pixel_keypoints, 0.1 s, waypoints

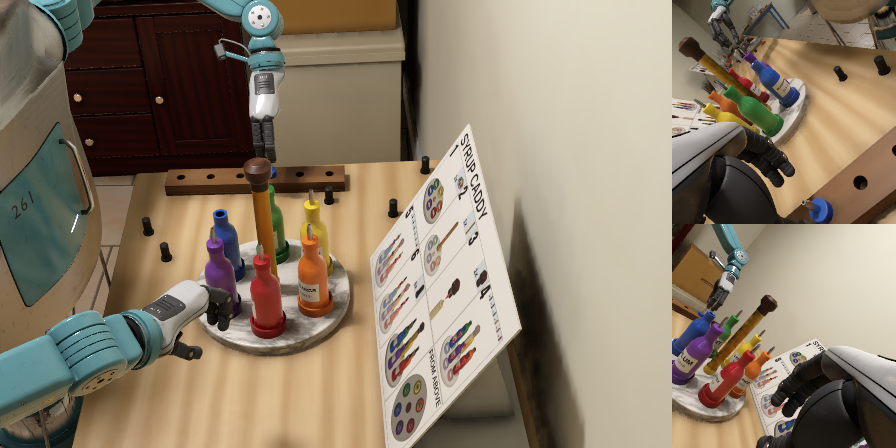R -164 140 1145, 27 48 83, 54 -79 29, 30, tips 15 24 124, 24 69 125, 6 69 125. L -123 -139 1644, 8 79 61, -5 -61 79, 46, tips 15 -16 124, 24 -77 125, 6 -77 125. Base. Camera 1026, -4 -77 -64

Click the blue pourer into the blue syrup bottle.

R330605500t500499501i500499500m500499500 L423297500431371499431398501t500500500i500500500m500501500 B500500500
